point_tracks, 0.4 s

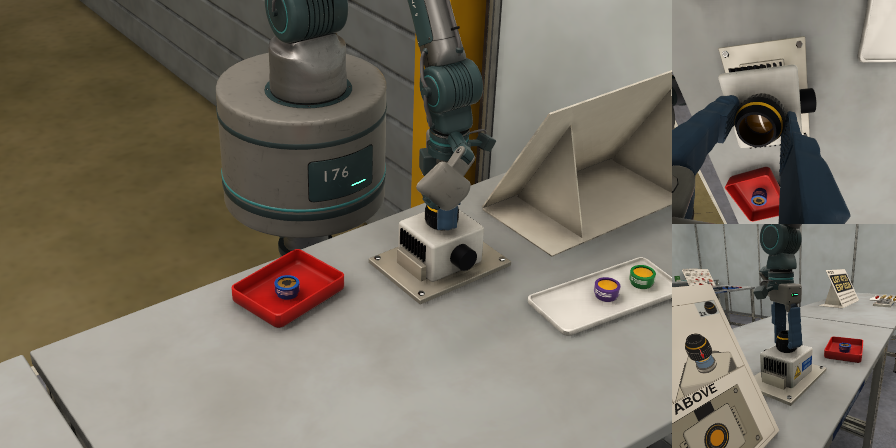R 185 -6 1804, 2 84 54, 17 53 -83, 55. Base. Camera 1082, -1 -84 -54
0: (447.5, 156.9, 1.740)
1: (439.5, 208.0, 1.835)
2: (451.1, 231.5, 1.773)
base: (0.000, 0.000, 0.000)

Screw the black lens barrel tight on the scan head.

0: (440.3, 157.6, 1.738)
1: (437.9, 209.9, 1.831)
2: (437.4, 230.9, 1.776)
